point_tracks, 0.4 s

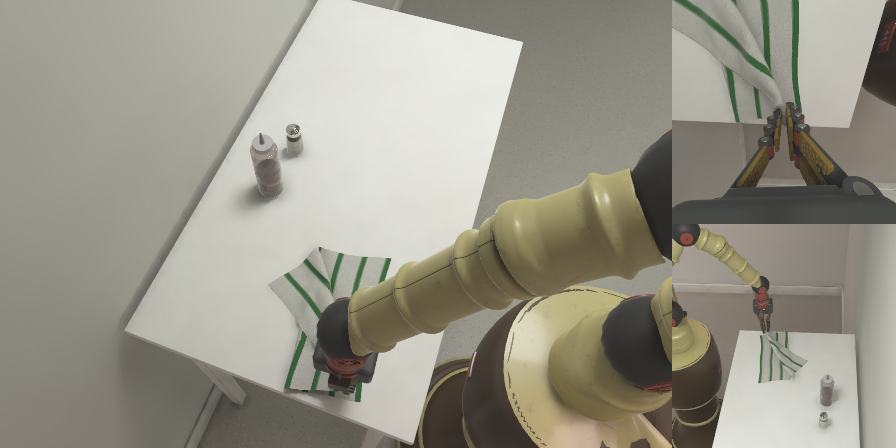R 14 272 896, -1 48 88, 96 23 -12, 7. Camera 1900, 0 -49 -87
0: (344.4, 360.4, 0.791)
1: (335.5, 375.2, 0.898)
2: (350.1, 379.3, 0.894)

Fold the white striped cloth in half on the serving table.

0: (356.2, 367.0, 0.804)
1: (346.7, 381.1, 0.910)
2: (360.1, 384.9, 0.907)
